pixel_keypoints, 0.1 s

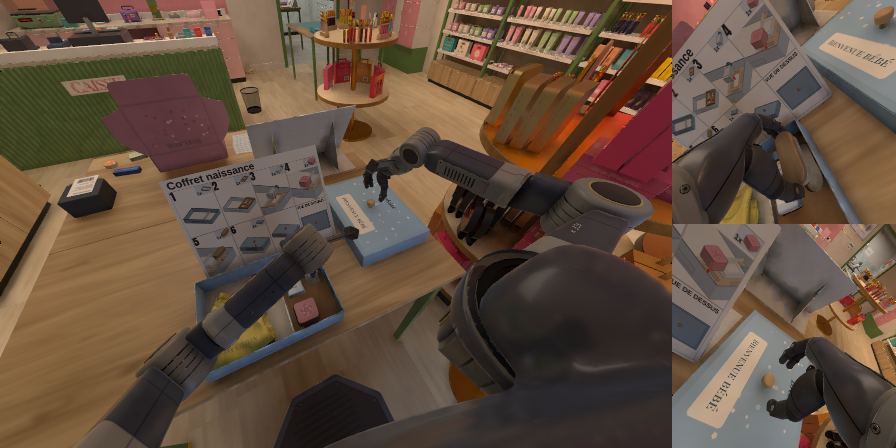R 125 -106 715, 0 66 75, -41 -69 60, 58, tips 15 10 124, 24 83 125, 6 83 125, -10 41 66, -22 39 60. L -81 98 622, 0 66 75, 41 68 -60, 83, tips 15 1 124, 23 -98 125, 6 -95 125, -10 -43 56, -22 -42 51. Base. Head -26 49. Camera 616, 0 -66 -75

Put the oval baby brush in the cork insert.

R543400500543459504533440496t500500500i500500500m500500500r500500499l500500500 L465512506475572513465536498t501483501i498510501m502507500r500500500l501500500 B500500500
